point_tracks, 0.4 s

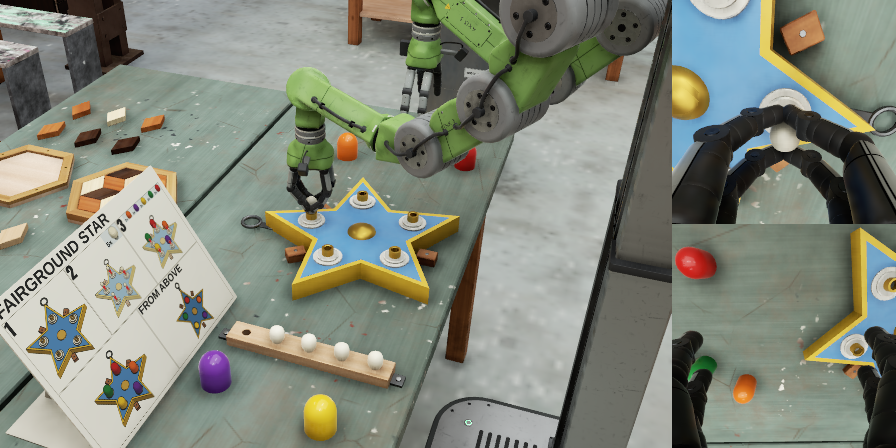R 186 -264 1637, 0 82 57, -34 53 -78, 126, tips 18 -74 147, 18 74 147, -18 74 147, -18 -74 147. L -50 -47 1565, 0 82 57, -98 -11 15, 0, tips 19 4 146, 18 -6 146, -18 -5 146, -18 5 146. Base. Camera 941, 0 -82 -57
0: (424.1, 48.9, 1.569)
1: (428.4, 88.3, 1.694)
2: (411.6, 115.8, 1.581)
3: (0.018, -0.074, 0.147)
4: (0.018, 0.074, 0.147)
5: (-0.018, 0.074, 0.147)
6: (-0.018, -0.074, 0.147)
10: (309.7, 149.8, 1.497)
11: (306.0, 200.0, 1.567)
12: (315.4, 201.0, 1.564)
13: (0.019, 0.004, 0.146)
14: (0.018, -0.006, 0.146)
15: (-0.018, -0.005, 0.146)
16: (-0.018, 0.005, 0.146)
base: (0.000, 0.000, 0.000)

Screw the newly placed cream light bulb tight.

0: (424.1, 48.9, 1.569)
1: (428.5, 88.3, 1.694)
2: (411.6, 115.7, 1.581)
10: (309.7, 149.7, 1.497)
11: (306.2, 199.8, 1.567)
12: (315.5, 201.0, 1.563)
13: (0.019, -0.008, 0.139)
14: (0.018, 0.014, 0.135)
15: (-0.018, 0.014, 0.136)
16: (-0.018, -0.014, 0.136)
